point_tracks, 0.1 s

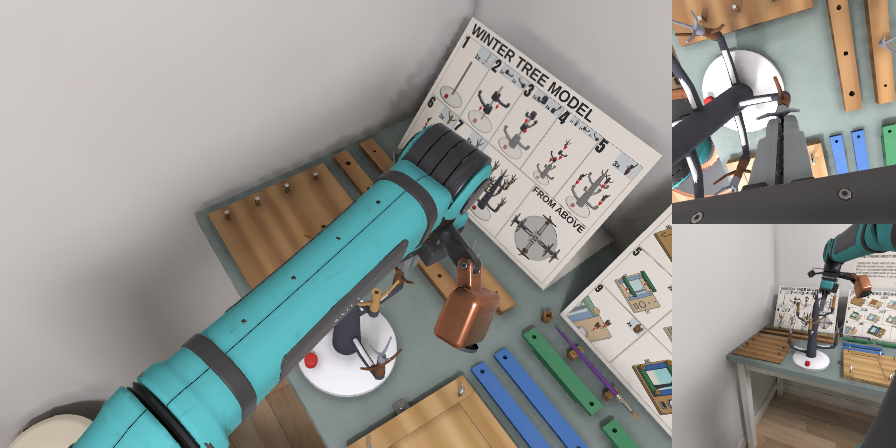R 101 51 833, -6 48 88, 87 -40 28, 3. Base. Camera 925, 0 -58 -81
0: (422.8, 217.8, 0.728)
1: (399.6, 262.6, 0.830)
2: (413.2, 255.8, 0.836)
base: (0.000, 0.000, 0.000)

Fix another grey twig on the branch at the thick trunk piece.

0: (422.2, 220.9, 0.732)
1: (400.0, 264.7, 0.834)
2: (411.9, 258.8, 0.840)
